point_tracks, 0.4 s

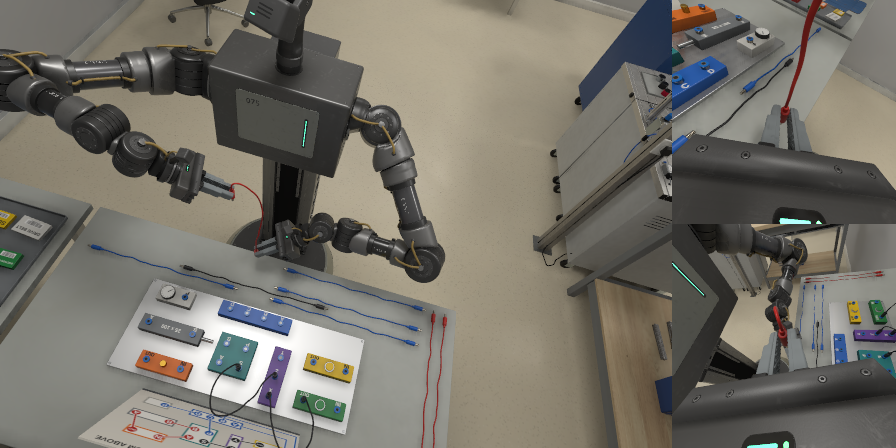R -255 -77 947, 77 32 55, 3 84 -54, 12. L -233 82 1217, -92 34 21, -20 -84 50, 11. Base. Camera 1986, 16 -54 -83
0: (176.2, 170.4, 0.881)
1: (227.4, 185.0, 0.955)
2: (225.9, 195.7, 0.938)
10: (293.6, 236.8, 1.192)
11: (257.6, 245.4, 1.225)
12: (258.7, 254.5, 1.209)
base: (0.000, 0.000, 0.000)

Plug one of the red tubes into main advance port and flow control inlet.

0: (171.7, 198.7, 0.924)
1: (218.7, 222.4, 0.979)
2: (215.3, 229.1, 0.968)
10: (286.6, 245.7, 1.154)
11: (250.3, 260.9, 1.177)
12: (251.9, 266.9, 1.168)
